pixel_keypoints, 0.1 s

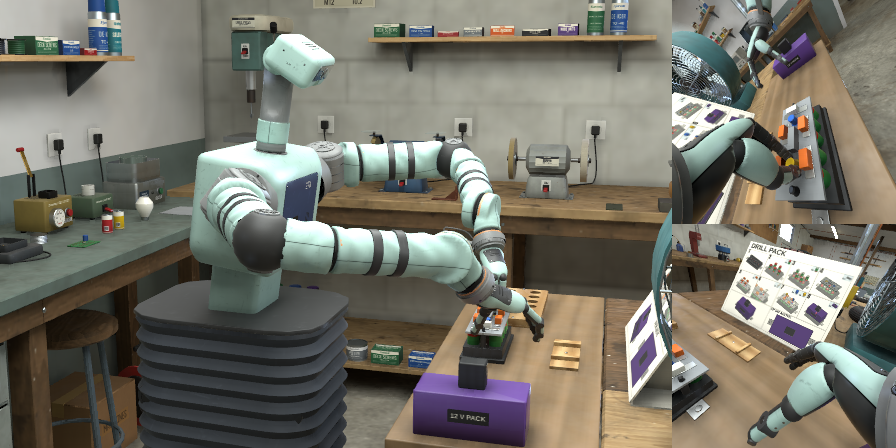R 282 178 1463, 7 76 65, 99 2 -14, 81, tips 13 -10 103, 18 89 104, 3 90 105. L 302 162 1703, -1 99 15, -24 -15 96, 3, tips 14 -28 104, 13 -49 106, 6 -38 52. Base. Camera 542, 0 -98 -18

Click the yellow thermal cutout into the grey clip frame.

R671581500t500500500 L656533501651622499655625503t500501500i500499500m500500500 B500500500
